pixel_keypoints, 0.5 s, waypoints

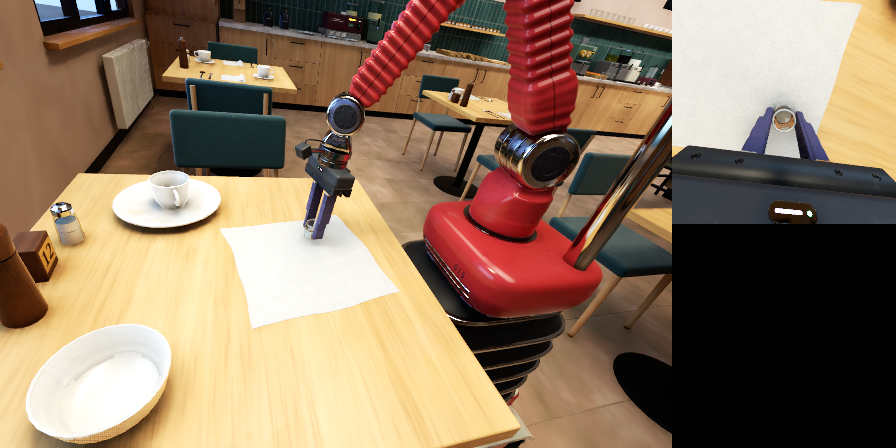R -54 10 774, -27 84 47, -49 -54 68, 38. Camera 462, 15 -83 -54

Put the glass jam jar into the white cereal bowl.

R490411460479487480475480447
